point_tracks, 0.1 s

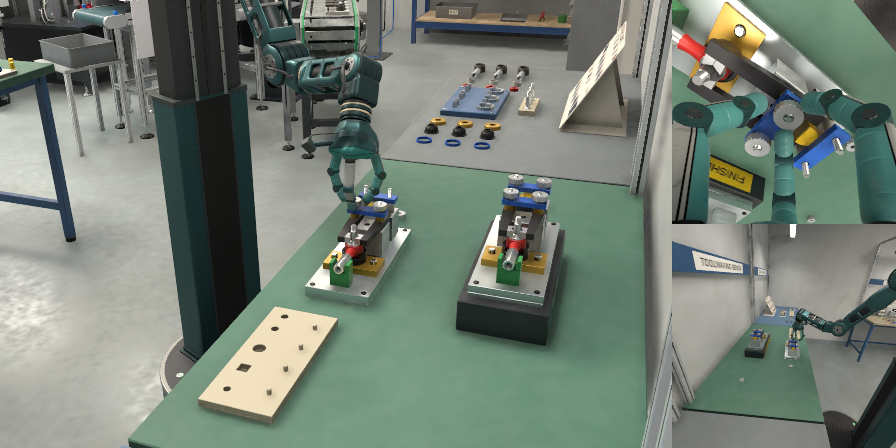R 36 -52 1426, 1 90 43, 21 -43 88, 34, tips 0 -25 152, 22 13 152, -21 12 152. Base. Camera 699, -2 -90 -43
0: (353.3, 138.8, 1.374)
1: (350.7, 202.2, 1.402)
2: (355.9, 191.5, 1.450)
3: (0.000, -0.025, 0.152)
4: (0.022, 0.013, 0.152)
5: (-0.021, 0.012, 0.152)
base: (0.000, 0.000, 0.000)

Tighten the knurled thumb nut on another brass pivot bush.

0: (352.9, 139.5, 1.377)
1: (357.0, 202.6, 1.405)
2: (349.9, 192.2, 1.452)
5: (-0.022, 0.012, 0.152)
